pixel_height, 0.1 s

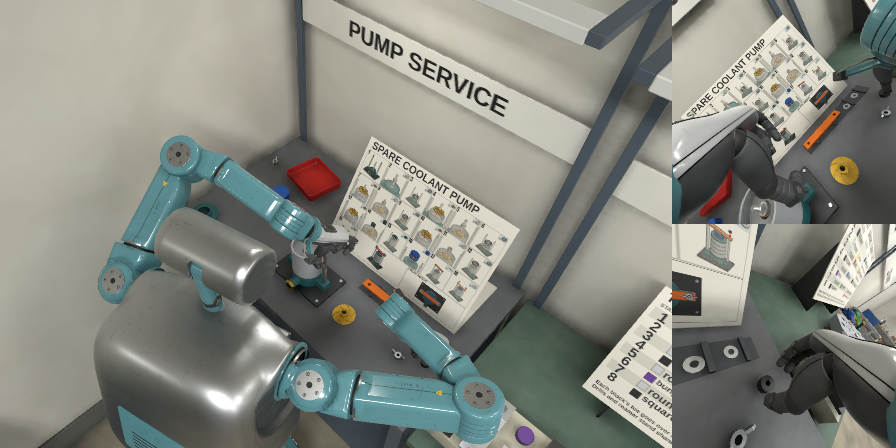R 261 1196 589, 0 100 0, 97 0 -25, 44, tips 15 18 124, 24 76 126, 7 77 125. L 25 1037 769, 4 100 -6, -83 1 -56, 33, tips 16 -13 114, 16 -78 108, 6 -44 74. Base. Camera 1240, 2 76 65, 100 -3 0

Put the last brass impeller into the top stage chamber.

R427356044500500500501t500500500 L339272174498501499498t499500501i500502500m500500500 B500500500
